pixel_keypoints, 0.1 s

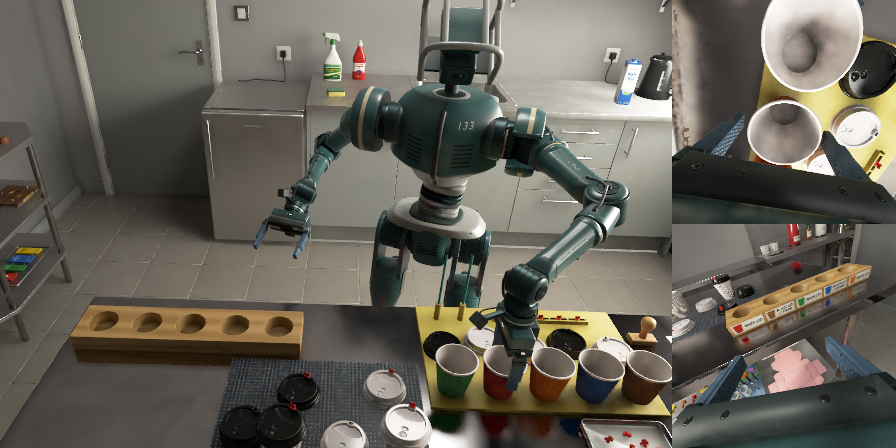R -165 68 1446, -34 76 -55, -94 -21 29, 110. L 352 291 1094, -3 85 52, 1 -52 86, 105. Base. Camera 898, 3 -85 -52

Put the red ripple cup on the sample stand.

L678641500660680491672734510 B500500500
